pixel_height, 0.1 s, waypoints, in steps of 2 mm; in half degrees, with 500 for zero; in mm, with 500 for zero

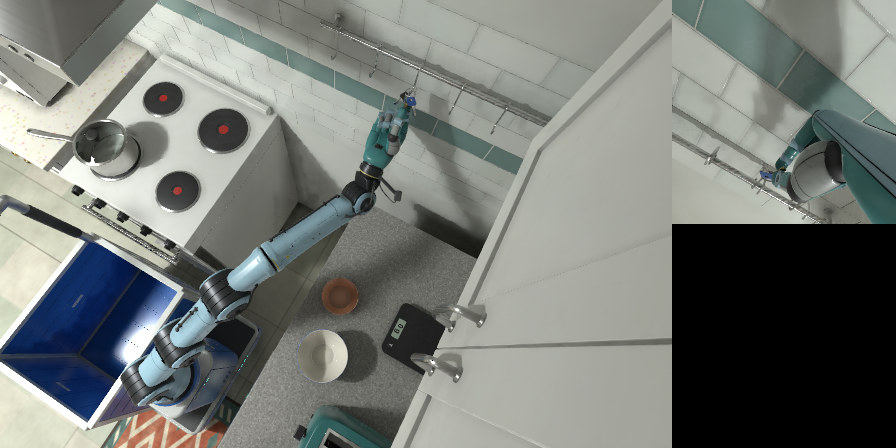R 167 807 552, 13 -96 24, 46 28 85, 0, tips 18 46 147, 19 64 150, 8 54 74, -12 51 67, -26 50 60. Camera 2174, 0 95 31, 100 0 0

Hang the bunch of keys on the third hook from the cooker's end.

R403109684500500501500t500496500i499505499m500499501r500500501l500500501
